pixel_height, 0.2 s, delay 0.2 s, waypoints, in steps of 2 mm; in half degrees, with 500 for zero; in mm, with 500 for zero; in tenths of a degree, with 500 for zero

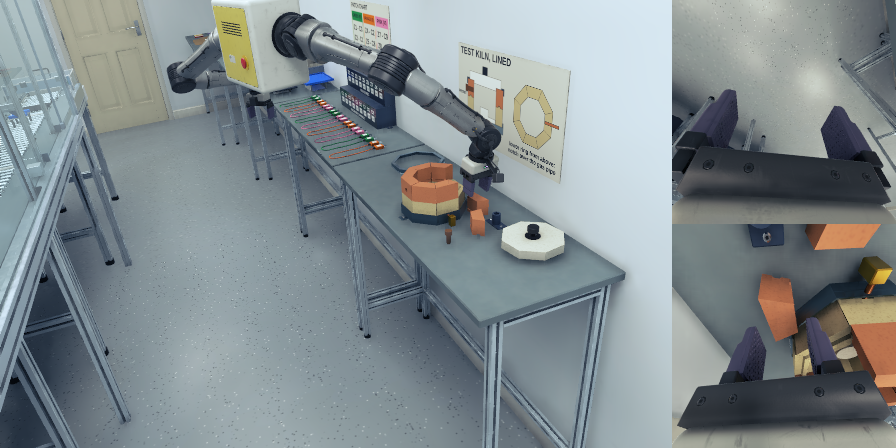R 334 704 1428, -8 99 15, -90 0 -44, 47. L -418 684 2353, 0 100 0, 89 0 -46, 94. Base. Camera 1636, -6 48 88, 99 12 0

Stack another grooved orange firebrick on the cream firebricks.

R475191458499500499494 L261114476500501500500 B500500500
